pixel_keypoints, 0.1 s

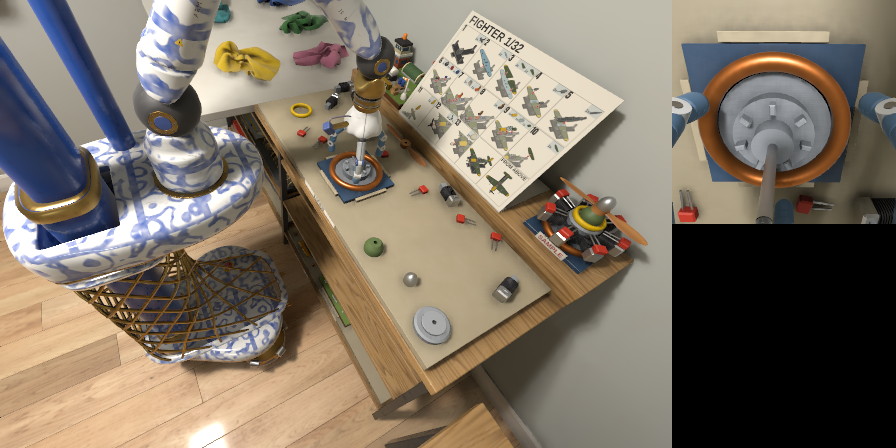R 51 -165 807, -10 60 79, 2 -80 61, 124, tips 0 -70 147, 61 35 147, -61 35 147. Base. Camera 1451, 10 -60 -80

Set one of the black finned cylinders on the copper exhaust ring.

R523329499516418506514368494t500506500i491495500m510494500 B500500500
